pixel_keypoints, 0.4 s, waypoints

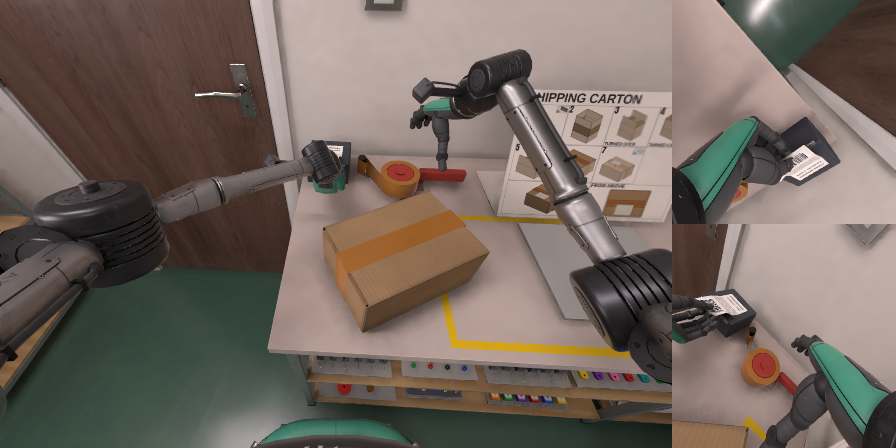R 199 -166 614, -1 65 76, -16 -75 64, 96, tips 15 -33 109, 21 127 110, 4 127 111, -13 128 108, -30 123 86. L -26 -157 736, 10 -63 77, 2 -78 -63, 0, tips 15 -41 124, 21 -52 125, 3 -51 126, -12 -47 122, -28 -49 110. Base. Head 0 45. Camera 1358, 0 -66 -75

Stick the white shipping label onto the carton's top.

R606305501599410500580365500t501500500i500500500m500500500r500500500l500500500 L483435481489398491489413495t502483492i499509496m501508495r500500500l500500500 B500500500
